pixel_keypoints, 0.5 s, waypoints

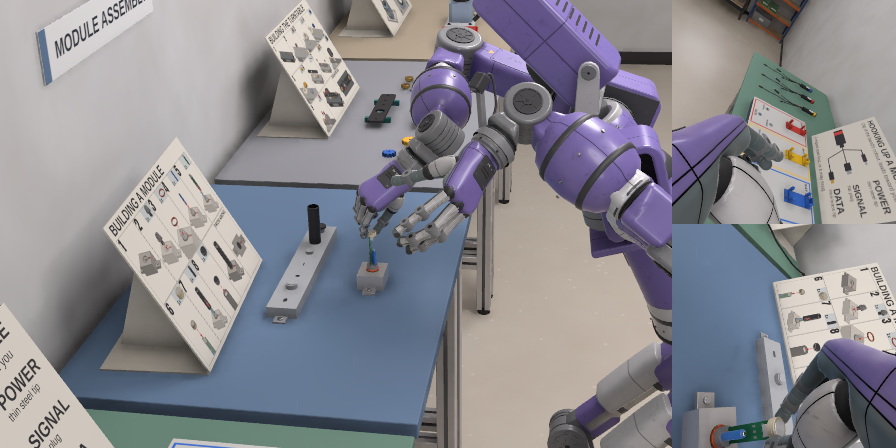R 65 11 2089, -24 70 67, -80 25 -55, 6, tips 15 32 125, 16 61 126, 7 44 67, -10 41 60. L 89 -24 1535, -87 37 32, 0 -64 77, 96, tips 15 12 123, 21 -106 124, 4 -106 125, -13 -107 122. Base. Camera 988, -5 -91 -41

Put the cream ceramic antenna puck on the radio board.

R551438500540504501527510499t500499500i500502500m500500500r500500500 L643421500 B500500500
